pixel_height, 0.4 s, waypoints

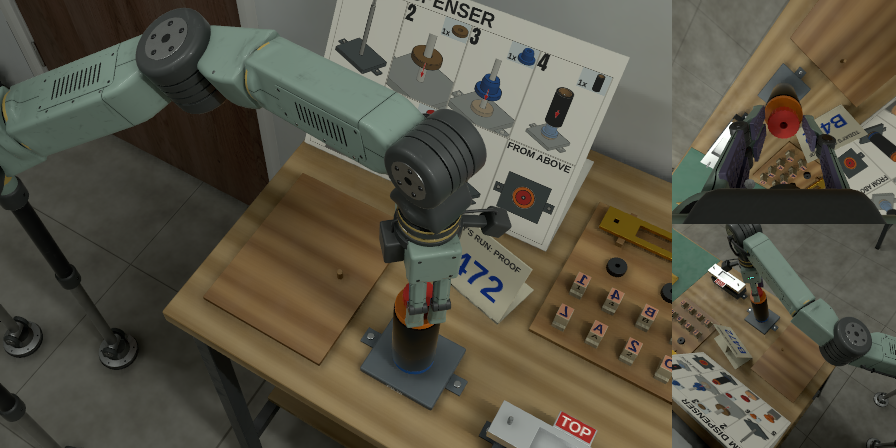R 66 807 441, 0 100 0, -15 0 99, 48. Camera 1005, -3 83 55, 100 4 0

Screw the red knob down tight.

R419290198500500500460
